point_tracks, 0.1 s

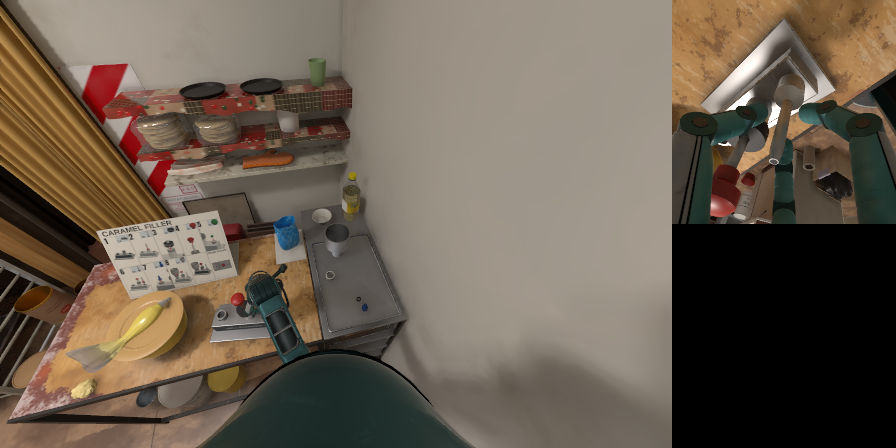R -246 270 757, -19 67 72, 40 72 -56, 34, tips 0 -26 152, 21 12 152, -22 13 153. Base. Head 0 48. Camera 1733, 0 -67 -74
0: (260.4, 286.7, 0.670)
1: (260.4, 295.8, 0.772)
2: (263.9, 310.6, 0.741)
3: (0.000, -0.026, 0.152)
4: (0.021, 0.012, 0.152)
5: (-0.022, 0.013, 0.153)
base: (0.000, 0.000, 0.000)
head: (0.002, 0.838)

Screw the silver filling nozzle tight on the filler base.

0: (264.5, 291.8, 0.697)
1: (262.5, 298.8, 0.800)
2: (266.4, 315.9, 0.765)
3: (0.000, -0.029, 0.153)
4: (0.026, 0.015, 0.153)
5: (-0.026, 0.015, 0.153)
